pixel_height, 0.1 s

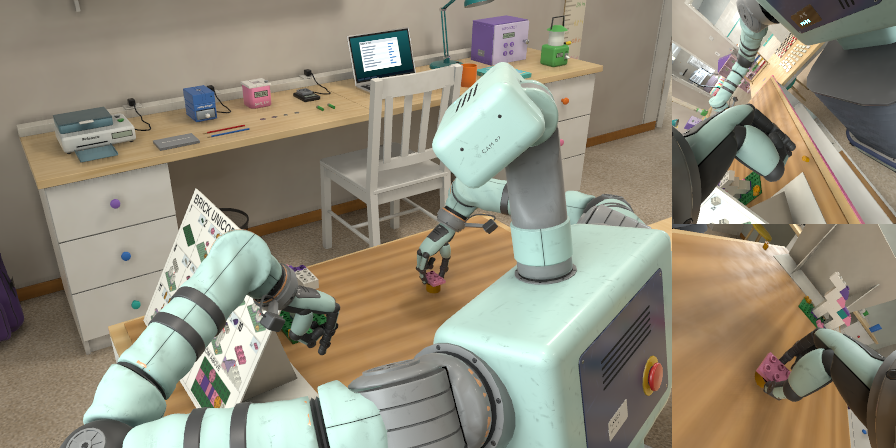R 180 756 1240, 0 100 0, -89 0 -46, 18, tips 13 17 104, 13 58 105, 5 36 62. L -44 586 775, 3 100 1, -84 3 -54, 0, tips 18 -37 67, 15 -40 105, 5 -37 63. Base. Camera 797, -2 45 89, 100 4 0

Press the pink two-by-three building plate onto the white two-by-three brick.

R432273048500500500485t500506499i501494499m500500498 L320347211t501500500i500500501m500500500 B500500500
